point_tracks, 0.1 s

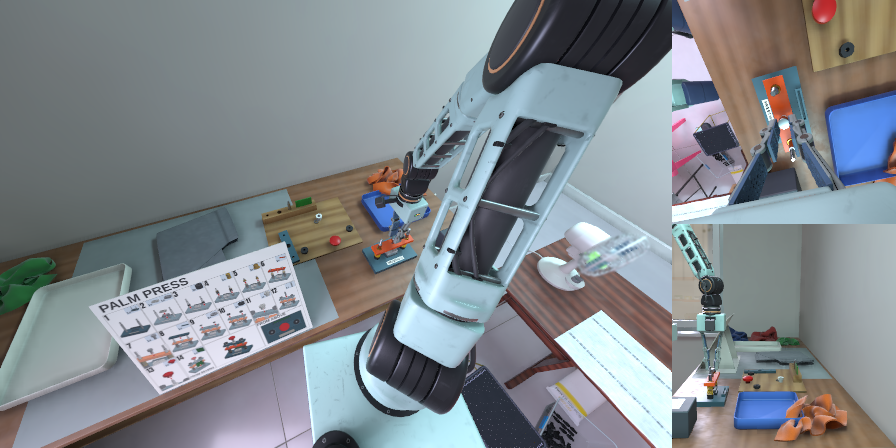R 201 37 752, 0 63 78, -39 -72 58, 18. Base. Camera 736, 0 -63 -78
0: (403.3, 209.8, 0.659)
1: (397.9, 238.2, 0.741)
2: (391.8, 229.8, 0.763)
base: (0.000, 0.000, 0.000)

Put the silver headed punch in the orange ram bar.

0: (403.3, 210.5, 0.660)
1: (396.4, 236.8, 0.747)
2: (393.1, 232.3, 0.759)
